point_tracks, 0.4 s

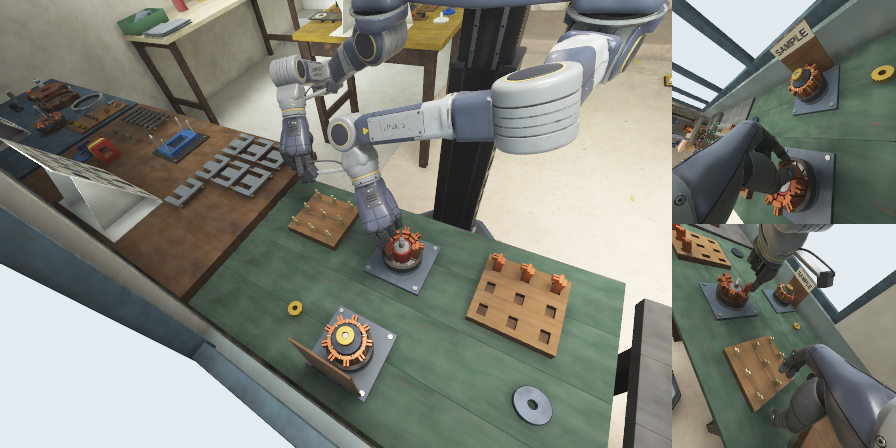R -68 -145 799, 17 62 77, -4 78 -62, 52, tips 15 14 124, 24 81 126, 6 80 125, -10 40 66, -21 39 59. L 98 35 654, 34 60 72, -13 -73 67, 0, tips 16 -38 124, 16 -57 125, 7 -45 63, -10 -43 56, -22 -42 51. Base. Camera 1441, -17 -62 -77
0: (297.4, 130.0, 0.707)
1: (310.7, 159.7, 0.822)
2: (308.1, 177.9, 0.777)
3: (0.015, 0.014, 0.124)
4: (0.024, 0.081, 0.126)
5: (0.006, 0.080, 0.125)
6: (-0.010, 0.040, 0.066)
7: (-0.021, 0.039, 0.059)
10: (365.2, 203.5, 0.567)
11: (378.8, 235.7, 0.661)
12: (380.9, 242.7, 0.648)
13: (0.016, -0.038, 0.124)
14: (0.016, -0.057, 0.125)
15: (0.007, -0.045, 0.063)
16: (-0.010, -0.043, 0.056)
17: (-0.022, -0.042, 0.051)
base: (0.000, 0.000, 0.000)

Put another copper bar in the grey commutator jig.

0: (297.4, 129.9, 0.707)
1: (310.7, 159.7, 0.822)
2: (308.2, 177.8, 0.777)
3: (0.015, 0.015, 0.124)
7: (-0.021, 0.039, 0.058)
10: (364.5, 207.0, 0.577)
11: (379.0, 238.2, 0.670)
12: (381.0, 245.3, 0.656)
13: (0.018, -0.053, 0.119)
14: (0.019, -0.042, 0.119)
16: (-0.011, -0.043, 0.056)
